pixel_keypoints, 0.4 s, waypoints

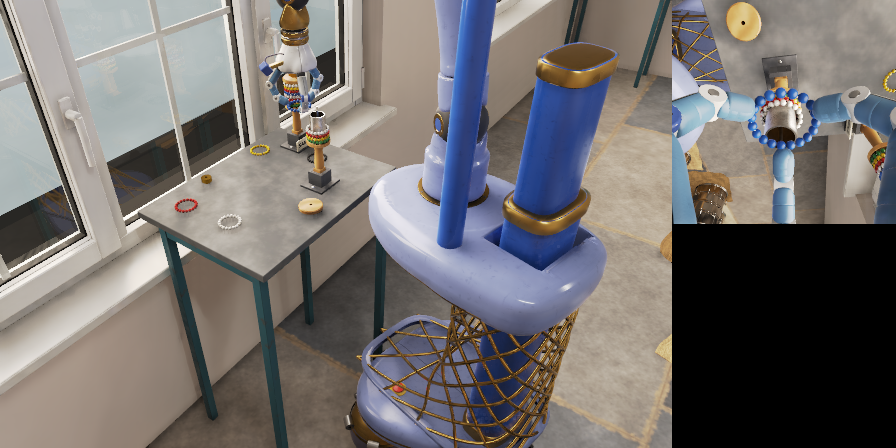R -86 -274 1318, 1 80 60, -30 -57 76, 48, tips 0 -32 135, 27 16 134, -28 16 134. Base. Camera 1609, -2 -80 -60

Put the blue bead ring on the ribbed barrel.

R475242525480324528475310519t500513494i484491491m519491489 B500500500
